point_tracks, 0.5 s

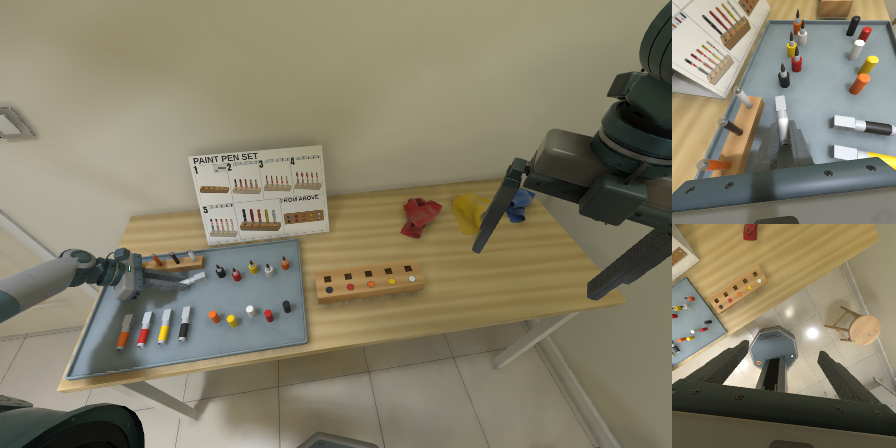R 260 51 383, 0 67 74, 86 38 -34, 128. L -470 180 890, 58 30 76, 45 66 -60, 19. Base. Camera 808, 0 -67 -75
0: (594.8, 193.6, 0.294)
1: (476.4, 239.5, 0.408)
2: (600.9, 288.1, 0.357)
10: (136.8, 275.9, 0.799)
11: (180.8, 287.3, 0.879)
12: (179.1, 277.2, 0.902)
base: (0.000, 0.000, 0.000)

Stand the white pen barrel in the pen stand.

10: (130.7, 266.2, 0.761)
11: (176.3, 275.8, 0.850)
12: (175.5, 270.2, 0.861)
